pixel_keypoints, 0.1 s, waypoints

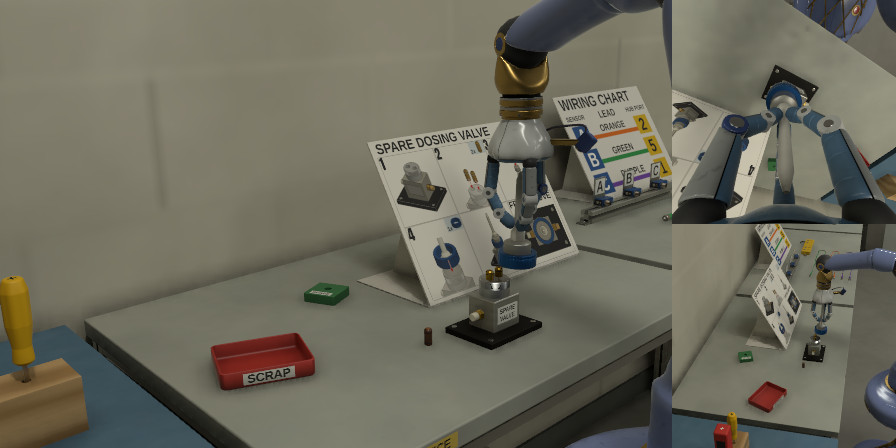R 269 -7 1051, 5 97 24, -81 18 -55, 6, tips 0 -10 147, 9 5 147, -10 6 146. Camera 443, -4 -97 -25

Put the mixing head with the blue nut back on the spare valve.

R669372500675490502661496499t500517491i479487485m520488487
